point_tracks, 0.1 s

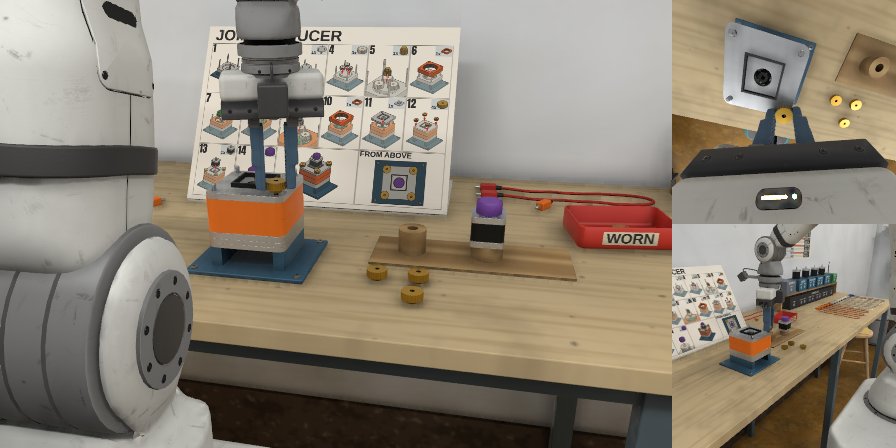R -70 -54 744, 1 94 35, 99 -5 11, 23. Base. Camera 334, -1 -94 -35
0: (270.0, 71.2, 0.702)
1: (255.9, 177.5, 0.742)
2: (293.3, 175.9, 0.747)
base: (0.000, 0.000, 0.000)

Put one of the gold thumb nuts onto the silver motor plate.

0: (270.2, 70.2, 0.703)
1: (250.0, 176.8, 0.742)
2: (299.5, 174.6, 0.748)
